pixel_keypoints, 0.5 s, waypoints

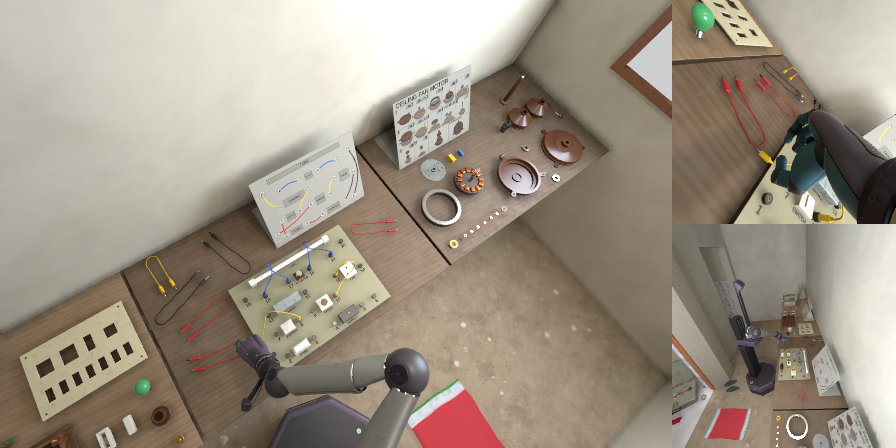R -266 405 1149, -10 27 96, -77 -63 9, 11, tips 18 28 106, 18 65 108, 6 44 74, -10 40 66, -22 39 59. Base. Camera 1323, 9 -40 -91

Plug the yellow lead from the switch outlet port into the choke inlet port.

R420676560416687543413679544t500500500i500500500m500500500r500500500l500500500 B500500500
